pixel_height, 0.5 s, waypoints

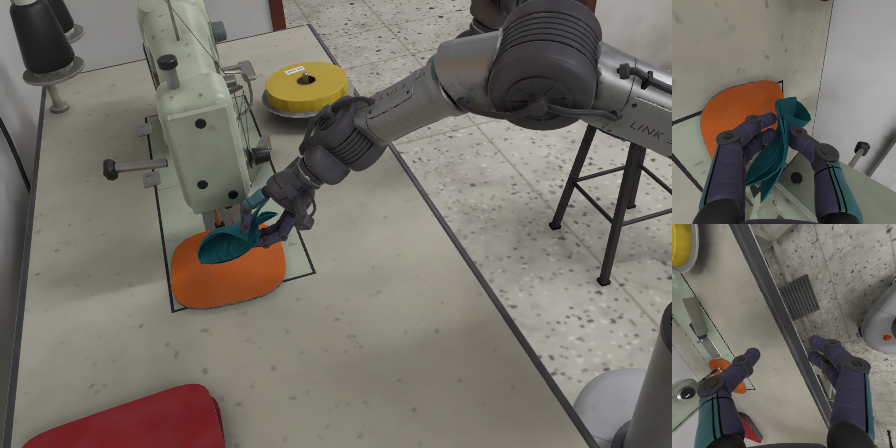R 113 482 848, -42 91 4, 90 42 -9, 39, tips 0 -25 96, 8 25 97, -8 25 97. L -151 495 595, -76 64 -10, -64 -77 -8, 3, tips 0 3 97, 8 -12 97, -8 -10 97. Camera 594, -6 64 77, 100 10 0

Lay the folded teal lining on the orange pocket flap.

R448093111500501501499t500500500i500500500m500500500 L235231099500500500497t500488493i500510496m500510496
